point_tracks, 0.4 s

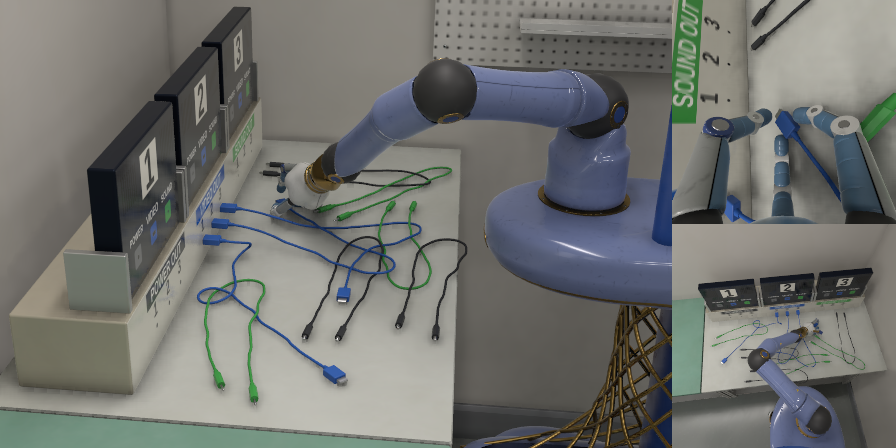R -99 -47 2057, -44 24 87, 30 95 -11, 30, tips 0 -24 147, 21 8 146, -21 8 146. Base. Camera 1645, 1 -91 -42
0: (310.4, 182.3, 1.953)
1: (281.3, 187.1, 2.060)
2: (288.9, 211.0, 2.055)
3: (0.000, -0.024, 0.147)
4: (0.021, 0.008, 0.146)
5: (-0.021, 0.008, 0.146)
base: (0.000, 0.000, 0.000)

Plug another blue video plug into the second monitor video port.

0: (310.1, 183.5, 1.955)
1: (282.2, 191.6, 2.061)
2: (287.7, 209.0, 2.057)
3: (0.000, -0.016, 0.147)
4: (0.015, 0.008, 0.147)
5: (-0.015, 0.009, 0.147)
